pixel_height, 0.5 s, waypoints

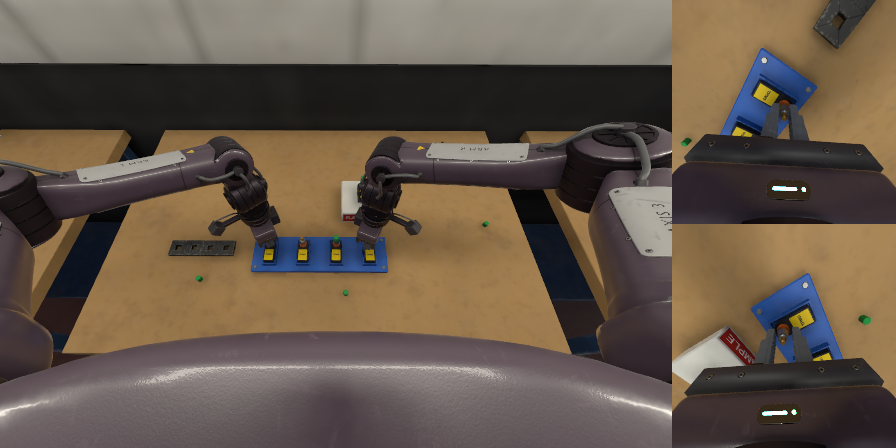R 90 645 325, 0 100 0, -42 0 -91, 23. L -180 645 327, 0 100 0, -46 0 89, 13. Base. Head 0 60. Camera 704, 0 86 50, 100 0 0

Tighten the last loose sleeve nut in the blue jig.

R369239059500373500500 L267239058500626500487 B500500500 E501500
